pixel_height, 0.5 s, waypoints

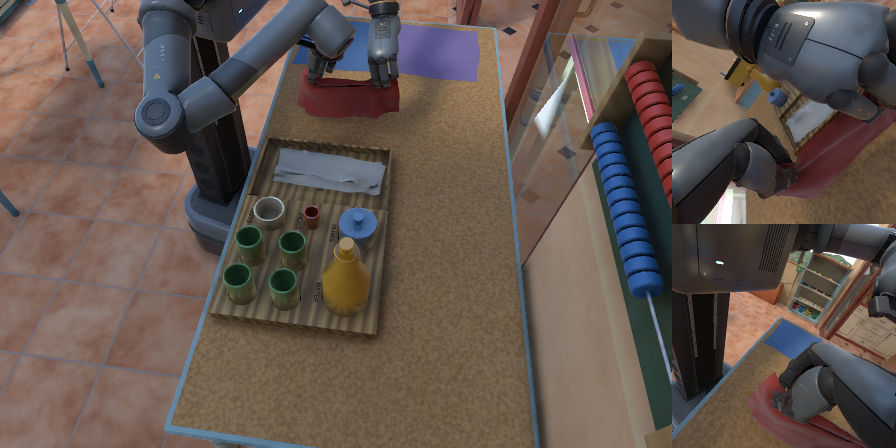R -48 701 934, -23 97 4, 14 -1 99, 0, tips 22 39 123, 24 55 123, 6 50 120, -13 40 67. L 111 693 909, 22 98 -3, 12 0 99, 0, tips 23 -39 124, 24 -55 123, 6 -49 120, -13 -40 67. Base. Camera 836, 0 81 59, 100 0 0

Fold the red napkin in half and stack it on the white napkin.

R318066124500500500500t500505498i499495498m500499499r500500500 L384070132500500500500t501495499i499506498m500500500r500500501 B500500500
